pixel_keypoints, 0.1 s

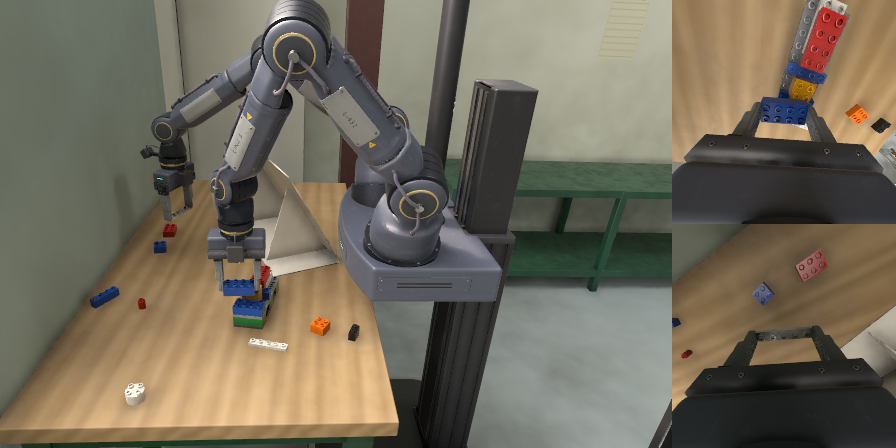R -424 -39 1248, -5 90 43, 33 -39 86, 79. L -202 125 971, -5 90 44, 99 -1 12, 62. Base. Camera 1439, 4 -90 -43

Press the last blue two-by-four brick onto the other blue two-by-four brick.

R338414500332486503353468497 L409515495429592490394589501 B500500500
